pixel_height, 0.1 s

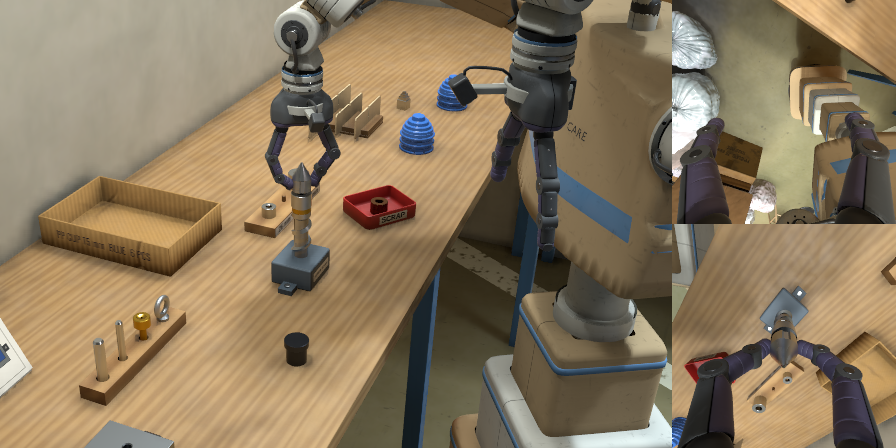R -38 580 1176, 0 100 0, -96 0 -27, 22, tips 0 -20 145, 0 19 146. L 203 408 791, 0 100 0, -15 0 99, 126, tips 0 75 146, 0 -74 147. Base. Camera 753, 1 49 87, 100 -3 0

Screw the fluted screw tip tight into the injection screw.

R300178175500507500485t500537478i500450462 L520200345500500500500 B500500500
